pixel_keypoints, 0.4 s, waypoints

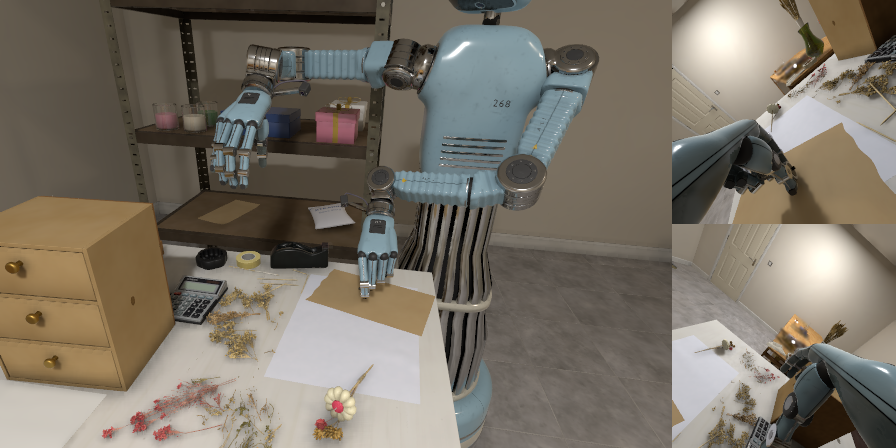R -163 -105 713, -3 91 42, -14 41 -90, 108, tips 16 23 126, 25 155 127, 7 155 127, -11 156 122, -28 156 103. L 65 138 809, -3 91 42, 15 -41 90, 6, tips 17 -66 127, 16 -109 127, 7 -69 79, -10 -62 62, -21 -61 54. Camera 493, 3 -91 -42

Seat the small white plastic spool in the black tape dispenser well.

R411322500 L528477477525550475524557482t499494499i501509498m501501496r500499497l500499497
